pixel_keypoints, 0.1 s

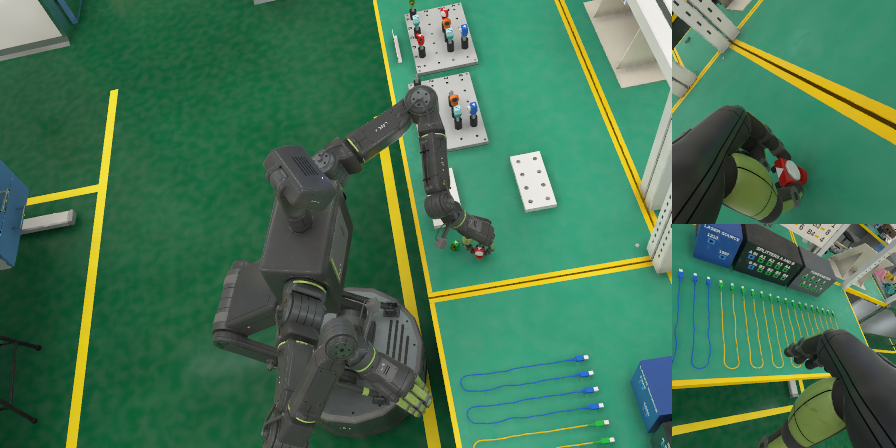R 141 349 1460, 19 53 83, 86 32 -40, 96, tips 15 -12 123, 21 106 124, 4 106 125, -13 107 122, -28 104 102. L 408 77 1937, 19 53 83, -95 -11 29, 12, tips 15 -27 124, 15 -64 125, 6 -43 69, -10 -40 61, -21 -40 55. Camera 1750, -19 -53 -83

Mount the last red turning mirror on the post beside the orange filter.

R558711500541725500589758500 L641506500638538499645540501t501487497i502512497m500500497r500500497l500500498
